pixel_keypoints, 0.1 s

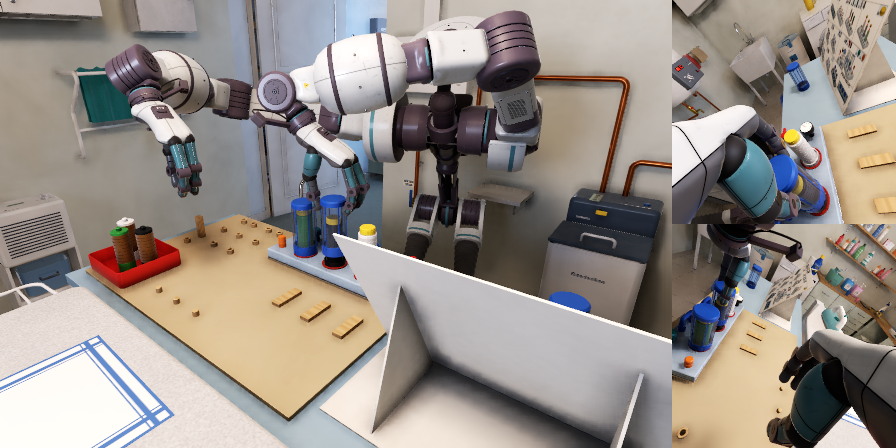R -324 -87 877, 3 92 38, 63 28 -72, 55, tips 21 21 153, 30 96 155, 6 95 155. L -6 -42 876, 3 92 39, -93 -11 34, 48, tips 21 -22 153, 30 -91 154, 6 -90 154. Base. Camera 479, -2 -92 -38

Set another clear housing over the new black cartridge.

R337350500341431502354443497t500499500i500500500m500500500 L495389503486471500508474506t502476496i499516496m501510497 B500500500
